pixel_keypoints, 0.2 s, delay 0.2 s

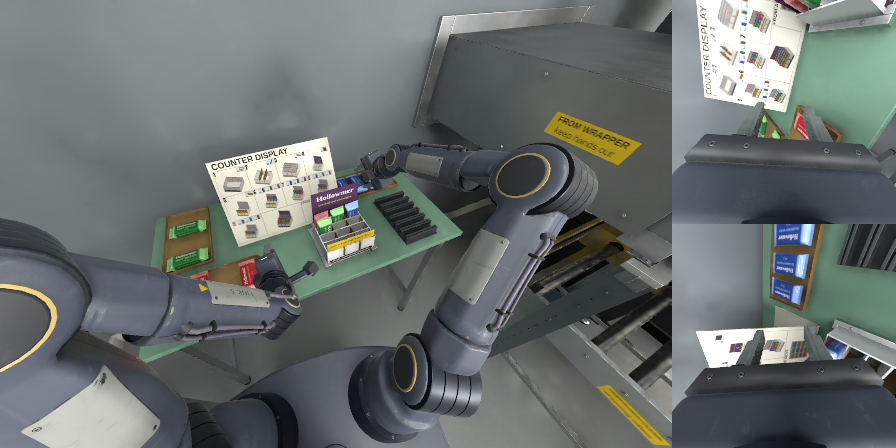R 92 -164 787, -36 2 93, 46 88 16, 56. L -170 92 609, -28 -31 91, 31 87 39, 56. Base. Camera 1534, 0 -66 -75

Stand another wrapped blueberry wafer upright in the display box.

R542418584526414583525443564 L427590520427577508432539536 B500500500
